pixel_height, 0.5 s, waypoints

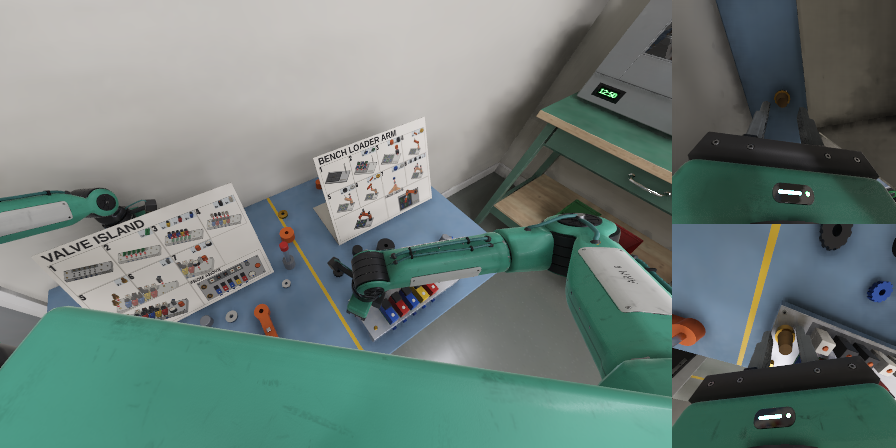R 70 666 213, 0 100 0, 44 0 90, 34. L -546 652 397, 18 98 4, 20 0 -98, 41. Base. Camera 715, 0 81 59, 100 0 0

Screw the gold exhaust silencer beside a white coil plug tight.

R361304049500367500500 L158244063 B500500500
